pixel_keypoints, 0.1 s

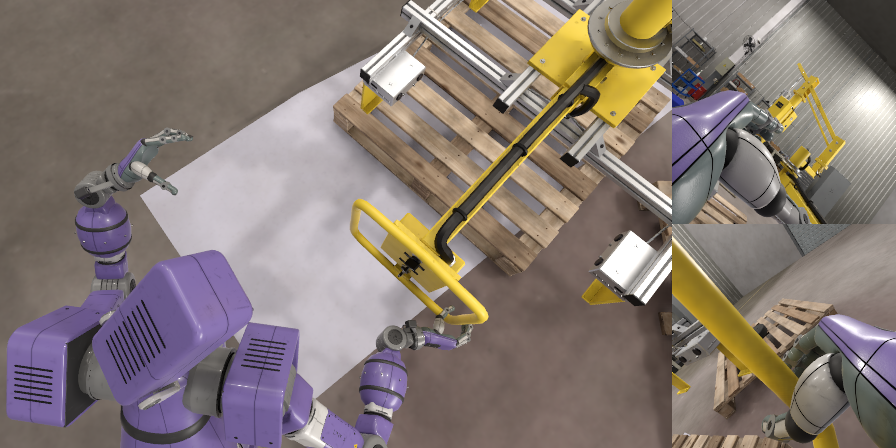R 352 266 1149, 65 -57 51, 73 67 -18, 45, tips 15 17 124, 21 77 125, 4 77 125, -13 78 122. L -345 -131 876, 96 25 -12, -23 96 14, 96, tips 15 12 123, 21 -106 124, 4 -106 125, -13 -107 122. Camera 1781, 0 -26 -97

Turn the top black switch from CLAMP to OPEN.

R587698488601637490620665486t500500500i500500500m500500500r500500500 L292391500
